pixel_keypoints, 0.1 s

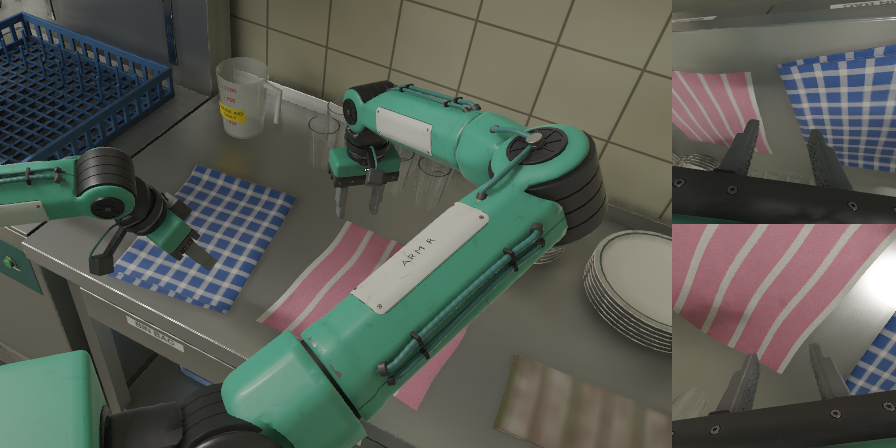R 38 -28 1047, -9 72 69, -96 12 -25, 50. L -217 45 928, 36 46 81, -71 -43 56, 50. Camera 831, 9 -72 -69

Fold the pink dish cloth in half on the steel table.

R529392522537469519503474521 L327508514367541510386574510
